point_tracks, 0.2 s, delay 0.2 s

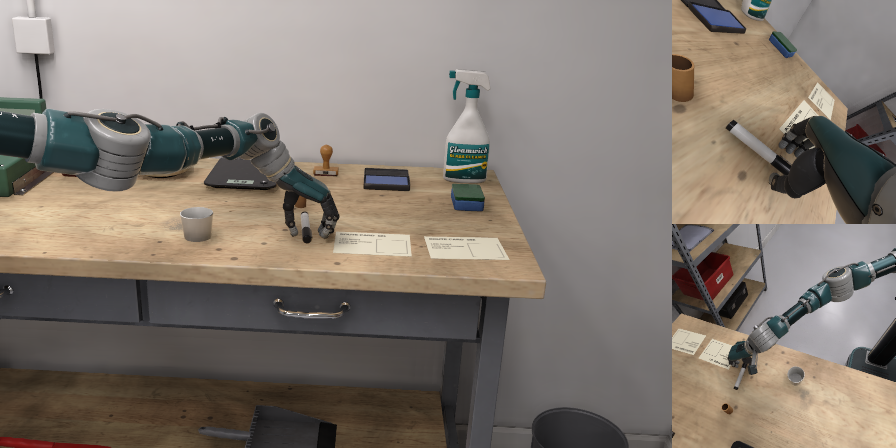R -54 10 1443, -2 93 38, 98 -5 18, 39, tips 15 19 125, 21 74 125, 4 74 126, -13 74 121, -27 75 109. Camera 567, 3 -93 -37
0: (308.1, 170.0, 1.397)
1: (292.6, 228.7, 1.437)
2: (322.3, 227.2, 1.448)
3: (0.015, 0.019, 0.125)
4: (0.021, 0.074, 0.125)
5: (0.004, 0.074, 0.126)
6: (-0.013, 0.074, 0.121)
7: (-0.027, 0.075, 0.109)

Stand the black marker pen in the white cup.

0: (307.9, 170.5, 1.397)
1: (300.0, 228.8, 1.439)
2: (314.2, 228.1, 1.445)
3: (0.015, 0.036, 0.125)
4: (0.021, 0.058, 0.125)
5: (0.004, 0.058, 0.126)
6: (-0.013, 0.059, 0.121)
7: (-0.027, 0.063, 0.109)
